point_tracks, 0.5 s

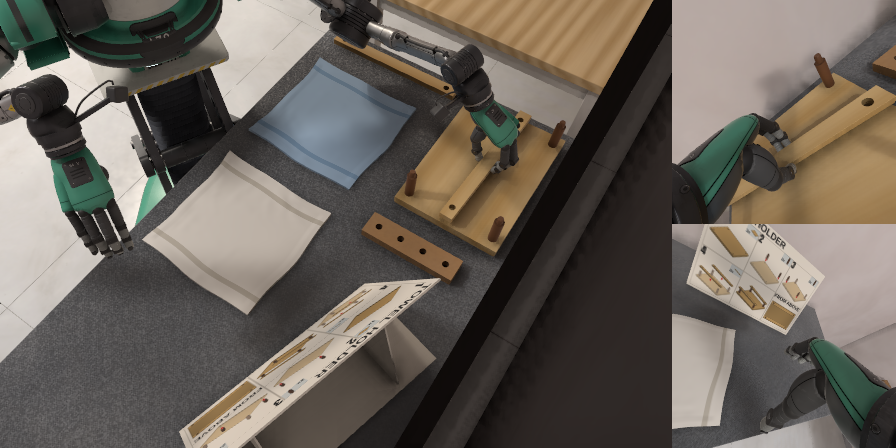R -364 -10 1014, 0 51 86, 46 76 -46, 96, tips 15 -12 123, 21 106 124, 4 106 125, -13 107 122, -28 104 102. L 313 -130 1272, 3 53 85, -79 -51 34, 24, tips 15 -28 124, 23 -67 125, 6 -67 124, -10 -42 56, -22 -42 51. Base. Camera 1077, 0 -51 -86
0: (87.7, 174.4, 0.910)
1: (103.0, 190.5, 1.040)
2: (123.6, 244.2, 0.987)
3: (0.015, -0.012, 0.123)
4: (0.021, 0.106, 0.124)
5: (0.004, 0.106, 0.125)
6: (-0.013, 0.107, 0.122)
7: (-0.028, 0.104, 0.102)
10: (498.6, 121.3, 1.170)
11: (477.7, 155.0, 1.280)
12: (496.4, 165.1, 1.265)
13: (0.015, -0.028, 0.124)
14: (0.023, -0.067, 0.125)
15: (0.006, -0.067, 0.124)
16: (-0.010, -0.042, 0.056)
17: (-0.022, -0.042, 0.051)
base: (0.000, 0.000, 0.000)

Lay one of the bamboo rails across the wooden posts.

0: (87.6, 174.4, 0.910)
1: (102.9, 190.6, 1.040)
2: (123.6, 244.3, 0.987)
10: (504.3, 111.6, 1.143)
11: (485.5, 148.6, 1.250)
12: (498.3, 155.4, 1.241)
13: (0.016, -0.038, 0.121)
14: (0.023, -0.062, 0.123)
15: (0.006, -0.063, 0.123)
16: (-0.011, -0.042, 0.056)
